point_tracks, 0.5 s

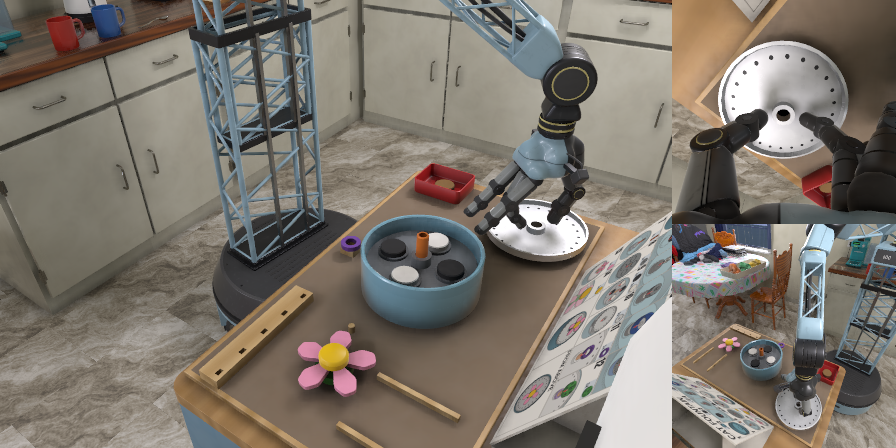R 384 -15 1051, 4 81 58, -99 13 -11, 42, tips 0 -34 176, 30 125 157, 0 32 178, -30 123 159. Camera 666, -4 -82 -58
0: (548.2, 159.3, 0.981)
1: (552.3, 212.9, 1.054)
2: (521.2, 217.1, 1.047)
3: (0.000, -0.034, 0.176)
4: (0.030, 0.125, 0.157)
5: (0.000, 0.032, 0.178)
6: (-0.030, 0.123, 0.159)

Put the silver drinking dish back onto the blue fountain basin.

0: (547.5, 162.1, 0.985)
1: (551.6, 215.3, 1.058)
2: (520.6, 219.5, 1.051)
4: (0.030, 0.124, 0.157)
5: (0.000, 0.031, 0.178)
6: (-0.030, 0.125, 0.157)
